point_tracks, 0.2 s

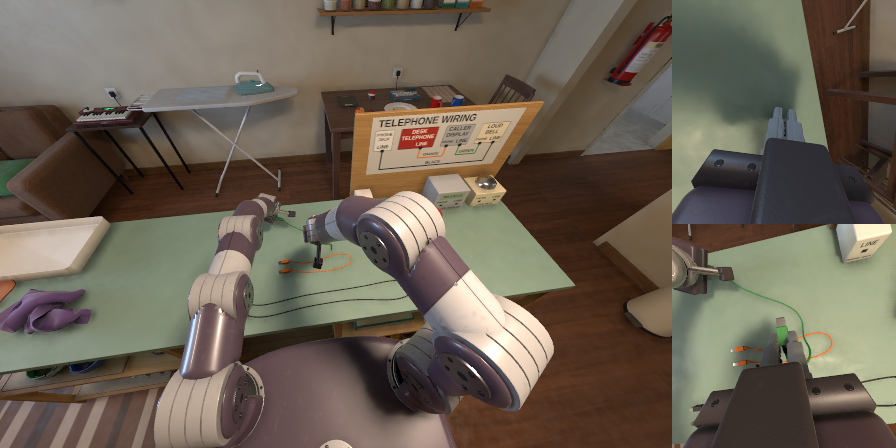R -55 34 764, -8 9 99, 99 -11 9, 14. L -281 -35 1018, -16 16 97, 35 -91 21, 7. Base. Camera 778, 0 -64 -77
0: (319.1, 231.2, 0.645)
1: (313.8, 233.8, 0.762)
2: (323.8, 232.6, 0.765)
10: (269.2, 209.2, 0.901)
11: (273.7, 212.5, 1.020)
12: (271.3, 217.9, 1.015)
base: (0.000, 0.000, 0.000)

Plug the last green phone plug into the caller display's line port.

0: (319.1, 231.2, 0.645)
1: (315.8, 233.5, 0.763)
2: (321.8, 232.8, 0.765)
10: (269.1, 209.1, 0.900)
11: (273.3, 213.2, 1.019)
12: (271.5, 217.2, 1.014)
